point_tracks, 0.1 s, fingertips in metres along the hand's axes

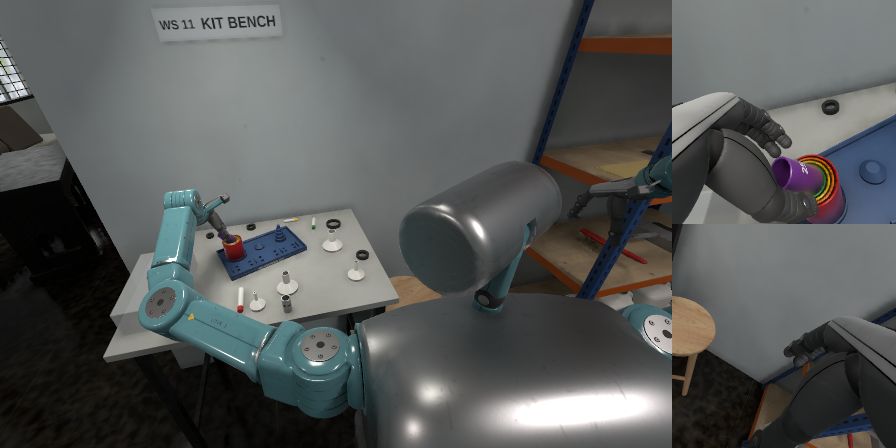R 586 5 681, 4 84 53, -7 -53 84, 96, tips 15 -12 123, 21 106 124, 4 106 125. L -347 26 931, 35 66 66, 55 43 -72, 54, tips 15 -12 125, 21 -81 125, 4 -81 126. Base. Camera 616, -4 -84 -53
0: (616.4, 176.5, 0.617)
1: (613.9, 240.1, 0.632)
2: (573.3, 212.6, 0.731)
3 thumb: (0.015, -0.012, 0.123)
4 index: (0.021, 0.106, 0.124)
5 middle: (0.004, 0.106, 0.125)
10: (198.4, 204.3, 0.852)
11: (227.2, 236.8, 0.905)
12: (220.3, 226.2, 0.958)
13 thumb: (0.015, -0.012, 0.125)
14 index: (0.021, -0.081, 0.125)
15 middle: (0.004, -0.081, 0.126)
base: (0.000, 0.000, 0.000)

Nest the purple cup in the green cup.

0: (616.4, 176.5, 0.617)
1: (614.0, 240.1, 0.632)
2: (573.3, 212.6, 0.731)
10: (193.0, 207.1, 0.846)
11: (225.4, 237.0, 0.902)
12: (218.5, 226.4, 0.955)
14 index: (0.021, -0.081, 0.126)
15 middle: (0.004, -0.081, 0.125)
